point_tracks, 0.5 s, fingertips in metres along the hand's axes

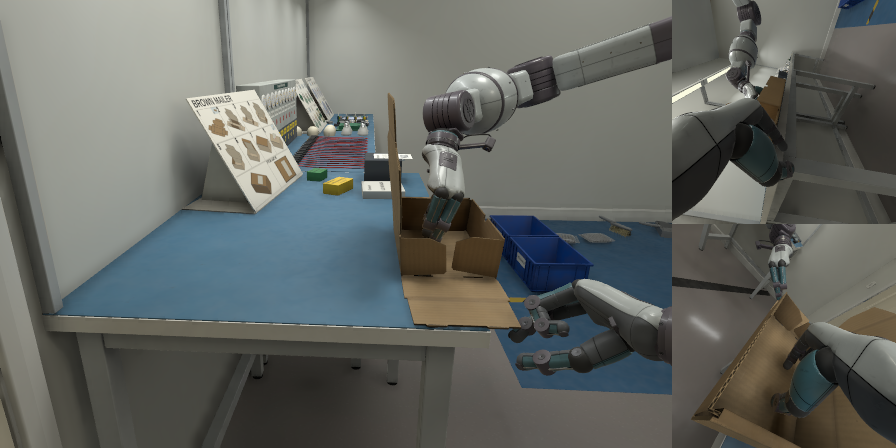R 184 21 890, -25 91 33, -9 32 -94, 31, tips 21 23 153, 22 93 155, 9 54 92. L 255 162 613, -74 48 46, -7 63 -77, 10, tips 21 -37 153, 23 -79 155, 9 -55 93. Base. Camera 332, 0 -95 -32
0: (450.1, 175.4, 0.850)
1: (428.3, 229.5, 0.914)
2: (431.0, 238.4, 0.866)
3 thumb: (0.021, 0.023, 0.153)
4 index: (0.022, 0.093, 0.155)
5 middle: (0.009, 0.054, 0.092)
10: (617.7, 309.0, 0.558)
11: (528.1, 353.8, 0.602)
12: (522.7, 335.2, 0.625)
13 thumb: (0.021, -0.037, 0.153)
14 index: (0.023, -0.079, 0.155)
15 middle: (0.009, -0.055, 0.093)
base: (0.000, 0.000, 0.000)

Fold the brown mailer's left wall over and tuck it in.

0: (448.8, 183.0, 0.855)
1: (428.0, 236.4, 0.919)
2: (430.6, 245.6, 0.872)
3 thumb: (0.025, 0.025, 0.153)
4 index: (0.022, 0.096, 0.156)
10: (609.1, 262.1, 0.538)
11: (518.0, 309.1, 0.594)
12: (513.5, 290.4, 0.615)
14 index: (0.023, -0.078, 0.155)
15 middle: (0.009, -0.054, 0.093)
